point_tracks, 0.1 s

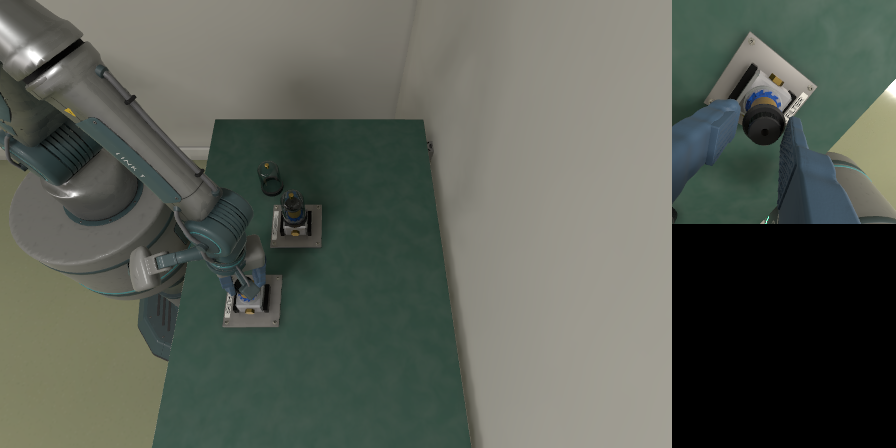R -202 122 748, -15 50 85, -92 24 -30, 40. Base. Camera 1695, 0 -47 -89
0: (227.0, 259.0, 0.646)
1: (247.8, 280.1, 0.757)
2: (217.5, 288.9, 0.739)
base: (0.000, 0.000, 0.000)

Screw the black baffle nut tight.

0: (227.2, 258.7, 0.646)
1: (248.0, 280.2, 0.757)
2: (217.9, 289.8, 0.738)
